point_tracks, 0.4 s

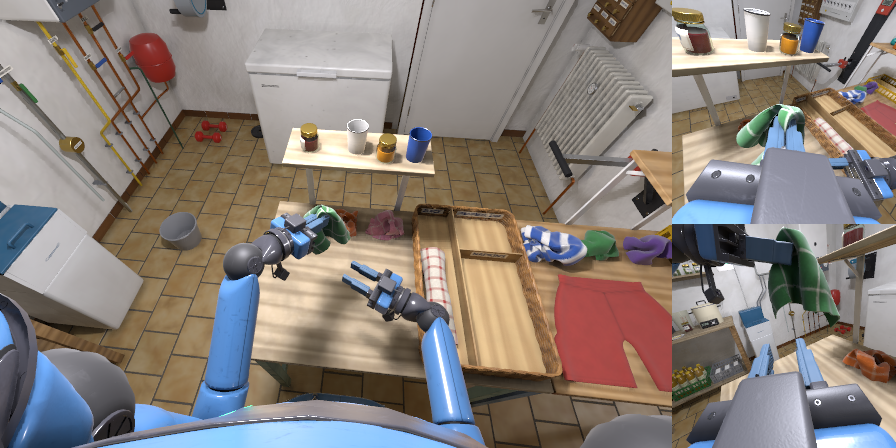R 40 127 759, -85 -44 28, 52 -68 52, 34. L -35 -11 704, 62 -38 69, 75 53 -38, 6. Base. Head 6 54. Camera 918, 0 -58 -81
0: (392.3, 295.1, 0.725)
1: (345.0, 280.0, 0.745)
2: (355.3, 263.9, 0.773)
10: (283.9, 239.2, 0.621)
11: (324.7, 221.4, 0.699)
12: (316.7, 215.7, 0.709)
base: (0.000, 0.000, 0.000)
head: (0.100, 0.946)

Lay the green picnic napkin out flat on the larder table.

0: (378.7, 287.0, 0.749)
1: (333.2, 272.1, 0.744)
2: (342.5, 255.5, 0.772)
10: (283.8, 239.2, 0.621)
11: (324.0, 221.0, 0.700)
12: (317.3, 216.1, 0.708)
